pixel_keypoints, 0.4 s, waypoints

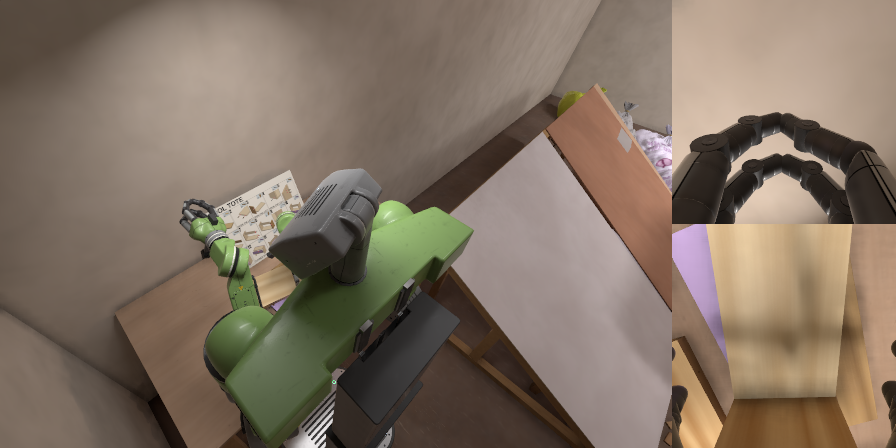R -175 168 1264, -5 66 75, -50 -66 55, 126, tips 19 -87 138, 18 87 139, -18 86 139, -18 -87 139. L -424 -48 926, -65 -58 49, -66 10 -75, 0, tips 19 2 145, 18 -6 147, -18 -5 145, -18 3 145. Base. Camera 1158, 3 -68 -74

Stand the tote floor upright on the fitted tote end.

R456552549t500500500i500500500m500500500r500500500 L374510500352475500359474500t500466473i500548455m500545459r500456458 B500500500
